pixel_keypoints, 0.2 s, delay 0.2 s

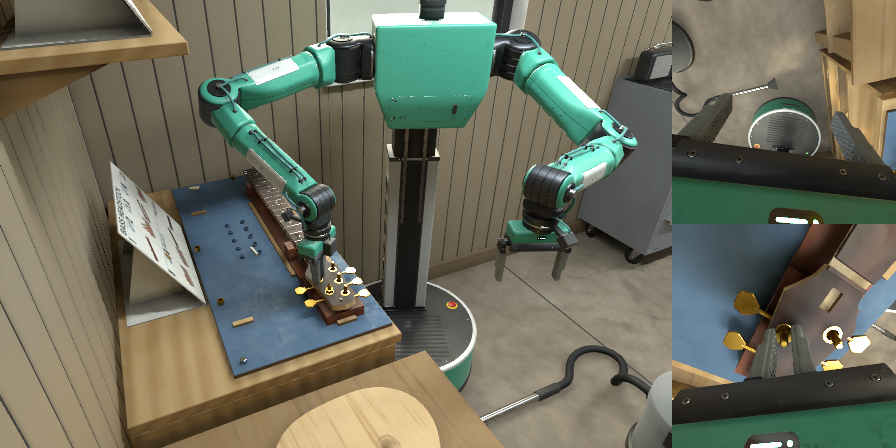R -44 128 1227, 2 85 53, 44 -48 76, 16. L 404 105 1028, 2 85 53, -100 2 1, 110. Base. Camera 833, -2 -85 -52

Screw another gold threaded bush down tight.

R480515500477583495486566505 L700501500658574500720572500 B500500500
